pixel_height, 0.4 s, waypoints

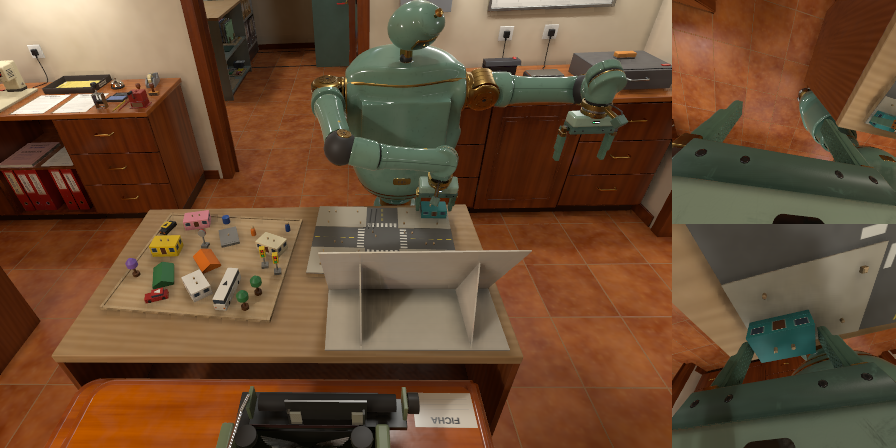R 278 766 1078, 2 95 30, -100 0 8, 90. L 648 570 1023, 0 100 0, -100 0 2, 110. Base. Camera 812, -3 61 79, 100 4 0

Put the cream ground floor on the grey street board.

R430198076500500500500 L578154243 B500500500
